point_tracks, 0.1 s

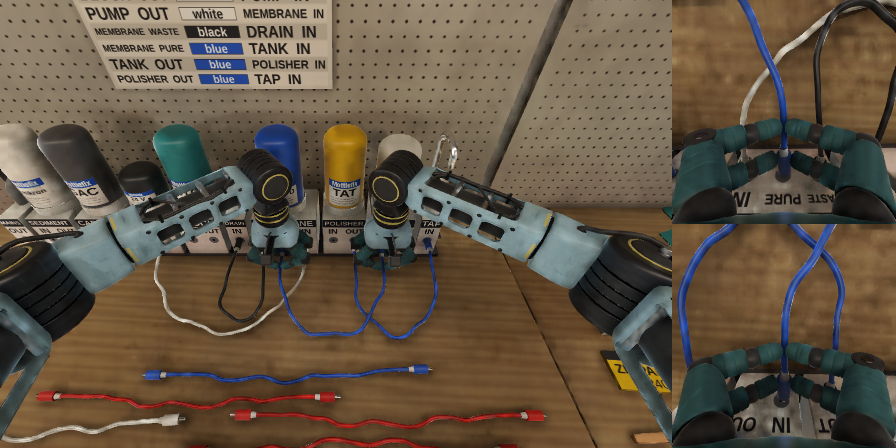R 94 81 641, 1 69 73, -100 2 -1, 1, tips 19 -8 109, 19 9 109, -19 14 108, -19 -13 108. L -110 79 640, 0 69 72, -100 -2 2, 1, tips 19 8 109, 19 -9 109, -19 -13 108, -19 13 108. Base. Head 0 45. Camera 569, 0 -71 -71
0: (387.7, 222.1, 0.554)
1: (386.1, 262.3, 0.641)
2: (375.7, 262.6, 0.641)
3: (0.019, -0.008, 0.109)
4: (0.019, 0.009, 0.109)
5: (-0.019, 0.014, 0.108)
6: (-0.019, -0.013, 0.108)
10: (273.0, 220.9, 0.553)
11: (276.1, 261.5, 0.640)
12: (286.6, 261.7, 0.640)
13: (0.019, 0.008, 0.109)
14: (0.019, -0.009, 0.109)
15: (-0.019, -0.013, 0.108)
16: (-0.019, 0.013, 0.108)
base: (0.000, 0.000, 0.000)
head: (-0.001, 0.785)

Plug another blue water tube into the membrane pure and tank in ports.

0: (387.0, 224.5, 0.568)
1: (385.1, 263.2, 0.656)
2: (375.6, 263.4, 0.656)
3: (0.019, -0.005, 0.107)
4: (0.019, 0.005, 0.107)
5: (-0.019, 0.011, 0.107)
6: (-0.019, -0.010, 0.107)
10: (274.6, 223.8, 0.569)
11: (277.9, 262.7, 0.656)
12: (287.4, 262.9, 0.656)
13: (0.019, 0.006, 0.108)
14: (0.019, -0.005, 0.106)
15: (-0.019, -0.010, 0.107)
16: (-0.019, 0.009, 0.107)
head: (0.000, 0.782)
